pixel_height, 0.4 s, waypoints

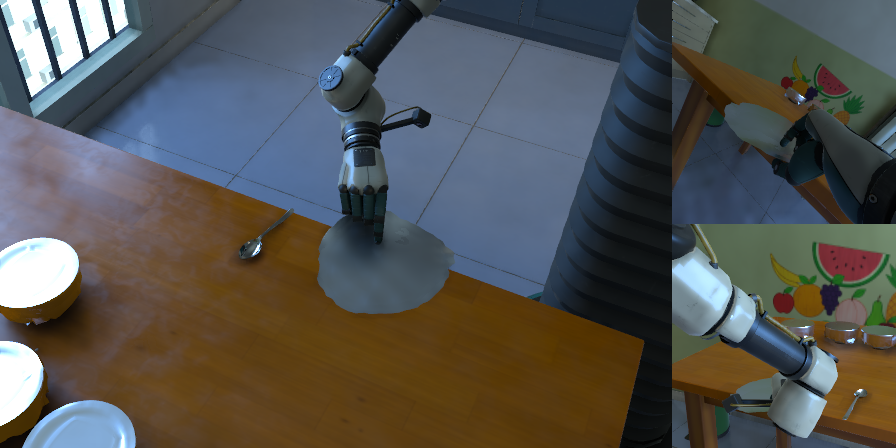R 79 856 818, 8 85 -52, -2 -52 -85, 11, tips 15 29 123, 16 65 124, 7 44 67, -10 41 59, -21 41 54. Camera 858, 1 71 70, 100 -2 0

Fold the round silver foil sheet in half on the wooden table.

R377230013515505499489t501510498i501490498m500500497r500501499l500501498
